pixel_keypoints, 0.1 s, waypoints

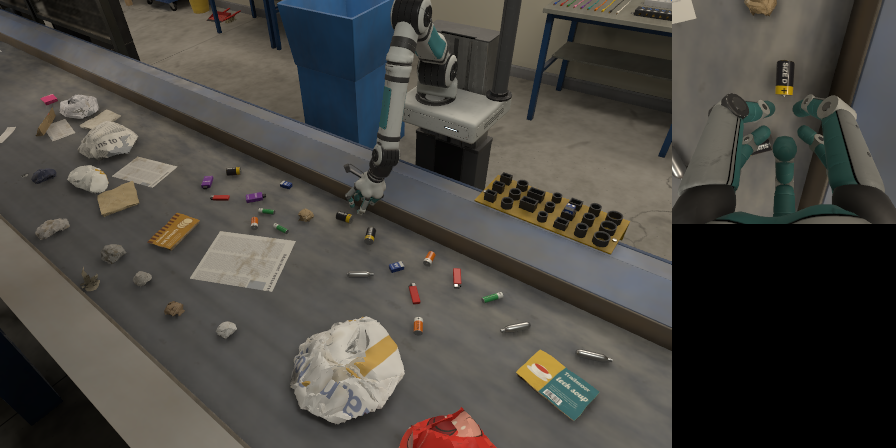R 89 -67 1705, -26 58 77, 96 5 29, 36, tips 0 -31 147, 29 -9 147, 16 21 147, 13 -17 93, -25 -8 147. Base. Camera 1189, -8 -74 -66

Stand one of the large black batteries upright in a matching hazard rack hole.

R529439507511468508526471507t500499500i500500500m500500500r500500500l500500501 B500501500
